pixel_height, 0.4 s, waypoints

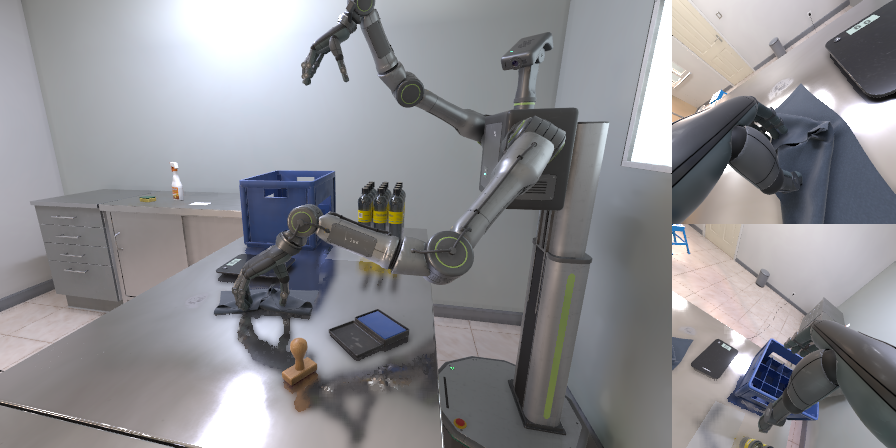R -32 -187 1171, 0 100 0, -97 0 24, 114, tips 18 -13 147, 25 124 148, 5 125 149, -15 125 145, -33 123 122. L -187 405 774, -1 100 0, 100 1 -2, 70, tips 18 -12 148, 25 -99 149, 5 -100 149, -15 -100 144, -33 -103 130. Camera 426, 0 25 97, 100 1 0

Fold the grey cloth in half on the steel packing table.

R325078612500500500500 L264300018500500500504t500503500i500496500m500497501r500496500l500497500
